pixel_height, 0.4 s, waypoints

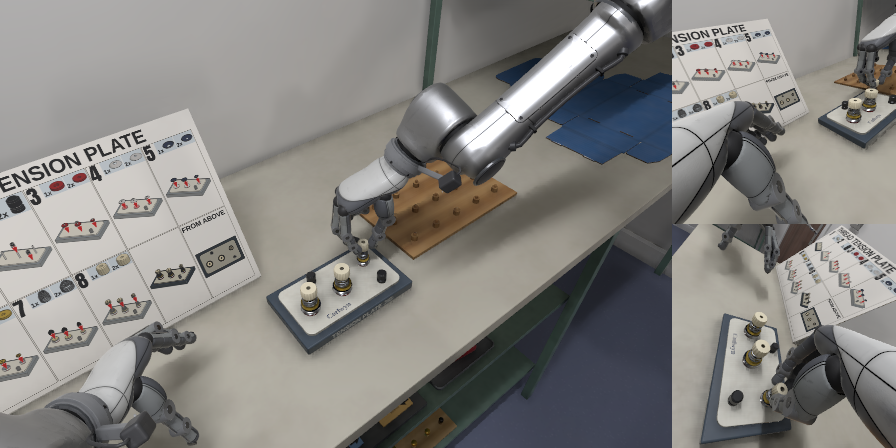R 24 525 520, 0 100 0, -99 0 -12, 9, tips 16 36 134, 26 61 135, 6 61 136, -11 46 61. L -206 523 278, 38 89 26, 31 14 -94, 104, tips 9 10 133, 25 -112 135, 6 -113 135, -11 -113 131. Base. Camera 601, -3 68 73, 100 4 0

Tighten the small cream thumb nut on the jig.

R362241076501546501491t498507498i499496499m500494497r500500500 L187383078500500500500 B500500500
